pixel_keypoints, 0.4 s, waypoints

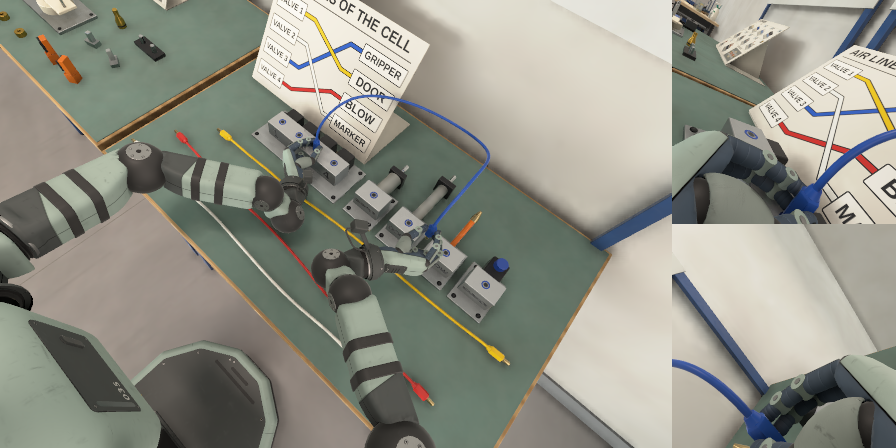R 177 18 676, 62 -63 47, 77 59 -23, 11, tips 12 26 104, 20 49 106, 6 49 104, -9 36 47. L -50 -183 846, 68 -56 48, 72 63 -28, 9, tips 13 -28 104, 20 -49 106, 6 -50 106, -8 -36 47. Base. Camera 738, 7 -45 -89

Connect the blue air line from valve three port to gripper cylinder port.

R559580500588509499598518502t502522492i498491497m499492496r500500500 L440421501483390499473378502t501501500i502499500m500499500r500501501 B500500500
